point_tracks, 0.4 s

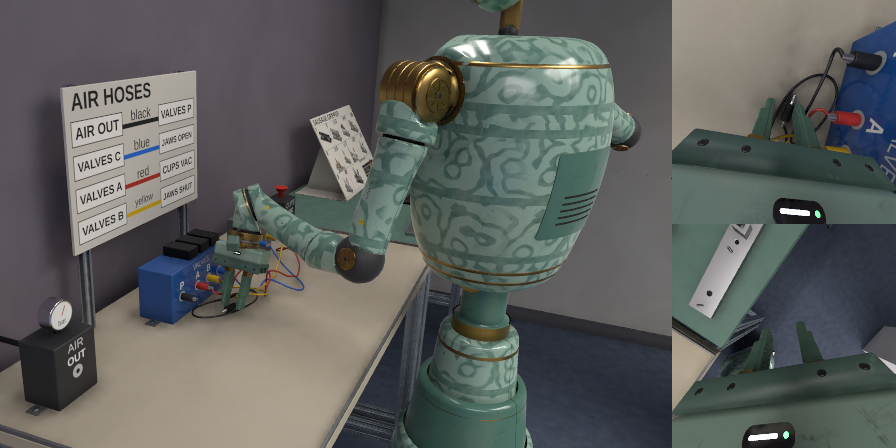R 433 -101 1843, -14 78 62, 86 -22 46, 34. L -217 164 1330, -20 98 7, -92 -21 34, 26. Base. Camera 625, 6 -94 -32
0: (495.3, 153.9, 1.769)
1: (476.4, 190.3, 1.831)
2: (490.2, 186.8, 1.856)
10: (242.8, 245.1, 1.322)
11: (222.8, 298.0, 1.338)
12: (241.5, 303.4, 1.322)
base: (0.000, 0.000, 0.000)

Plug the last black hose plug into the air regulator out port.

0: (495.1, 153.7, 1.769)
1: (476.1, 190.2, 1.830)
2: (490.0, 186.6, 1.855)
10: (243.4, 250.5, 1.324)
11: (225.5, 304.0, 1.339)
12: (243.6, 308.7, 1.323)
